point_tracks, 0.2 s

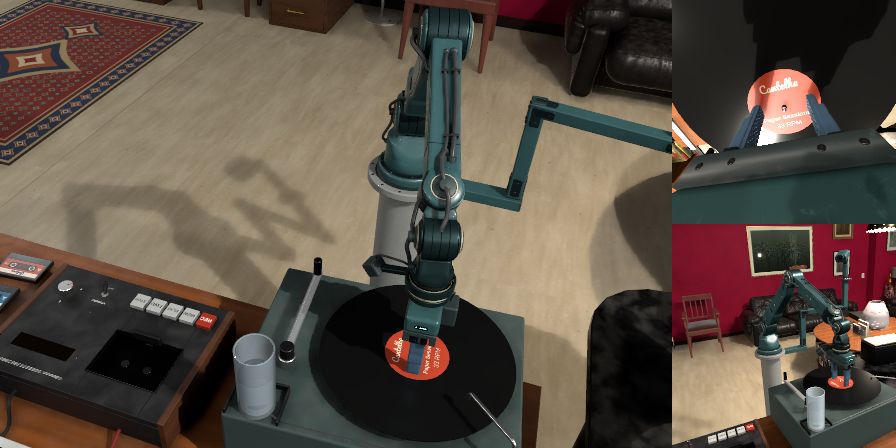R 123 189 956, -4 78 63, 24 -60 76, 60. Camera 925, 5 -78 -63
0: (426.9, 291.4, 0.881)
1: (412.3, 367.7, 0.926)
2: (419.8, 328.1, 0.987)

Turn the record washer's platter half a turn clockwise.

0: (427.3, 289.8, 0.879)
1: (412.6, 366.4, 0.924)
2: (420.0, 326.8, 0.985)
